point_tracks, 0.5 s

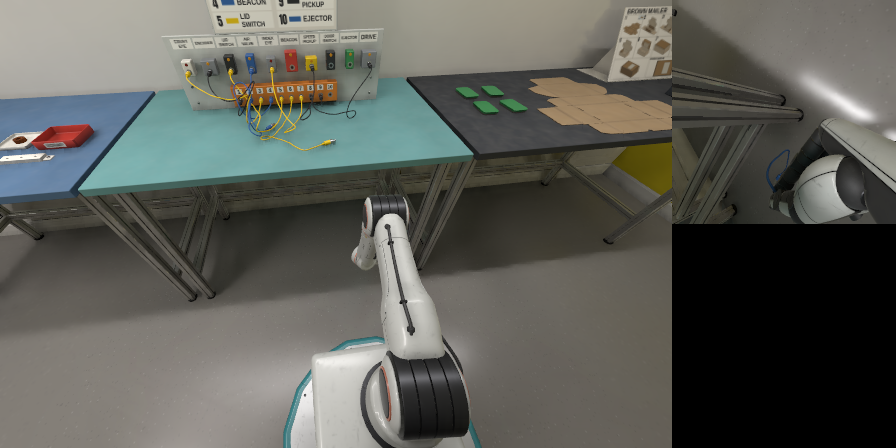R 225 73 1249, 10 -58 81, 51 73 46, 0, tips 22 59 177, 23 74 179, 9 64 89, -14 61 79, -31 59 72. Base. Head -8 49. Camera 1308, 0 -66 -75
0: (380.6, 253.6, 1.152)
1: (378.6, 236.0, 1.244)
2: (380.2, 238.8, 1.253)
3: (0.022, 0.059, 0.177)
4: (0.023, 0.074, 0.179)
5: (0.009, 0.064, 0.089)
6: (-0.014, 0.061, 0.079)
7: (-0.031, 0.059, 0.072)
base: (0.000, 0.000, 0.000)
head: (-0.135, 0.849)

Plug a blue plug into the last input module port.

0: (382.0, 248.4, 1.119)
1: (379.8, 230.7, 1.211)
2: (381.6, 233.6, 1.220)
3: (0.024, 0.086, 0.167)
4: (0.029, 0.046, 0.167)
5: (0.009, 0.064, 0.090)
head: (-0.133, 0.849)
